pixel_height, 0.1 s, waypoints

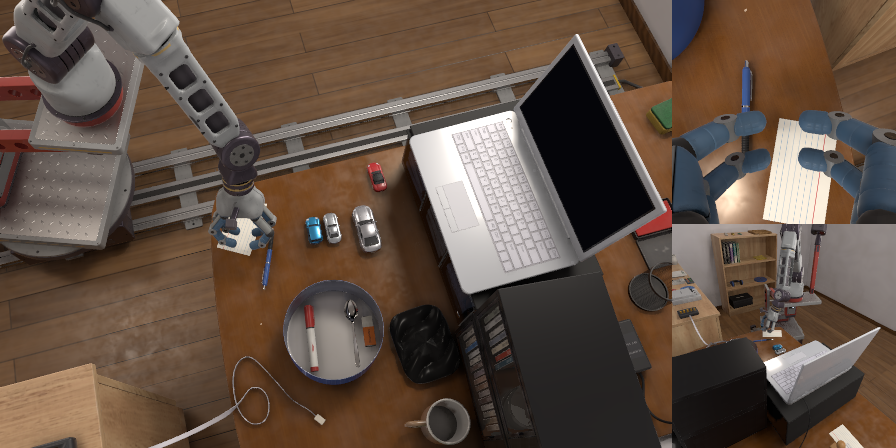R -187 1202 419, -3 90 -43, -100 1 8, 26, tips 18 -22 132, 18 20 131, -18 20 130, -18 -20 130. Base. Camera 1254, 0 93 36, 100 0 0

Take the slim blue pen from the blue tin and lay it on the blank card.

R252247074499498500509t500496500i500505500m500504500r500496500 B500500500
